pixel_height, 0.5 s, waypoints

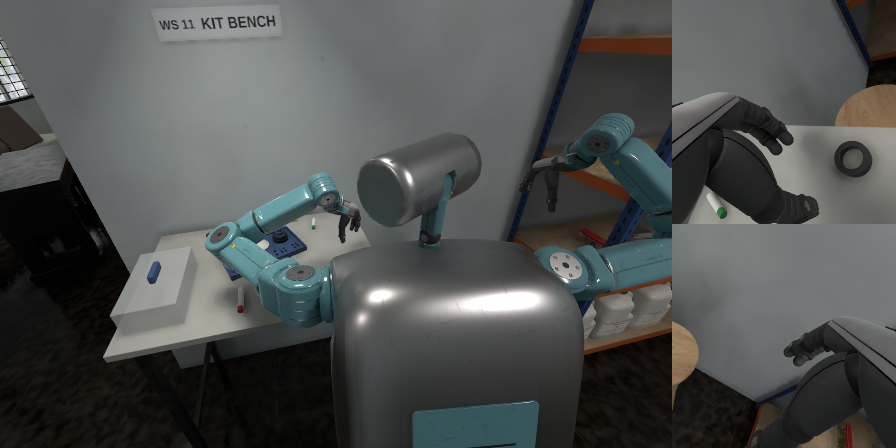R 527 392 722, 0 100 0, -6 0 100, 96, tips 15 -12 123, 21 106 124, 4 106 125. L 18 533 788, 0 100 0, -50 0 -87, 57, tips 15 -11 124, 24 -83 126, 7 -83 125. Base. Camera 616, -2 53 85, 100 4 0

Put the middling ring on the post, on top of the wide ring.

R536196223 L362243046499521499500t500501500i500500500m500500500 B500500500
